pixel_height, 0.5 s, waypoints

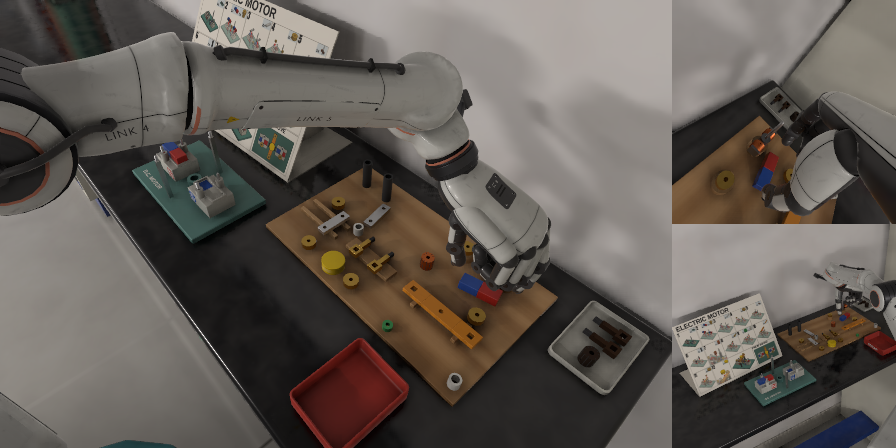R 224 535 410, 2 100 -1, 82 -2 -56, 45, tips 21 20 177, 22 112 178, 9 62 104, -14 57 93, -30 56 83. Base. Camera 606, -1 73 69, 100 1 0

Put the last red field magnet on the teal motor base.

R482283032500501500504t500498500i500502500m500499501r499500501l500500501 B500500500
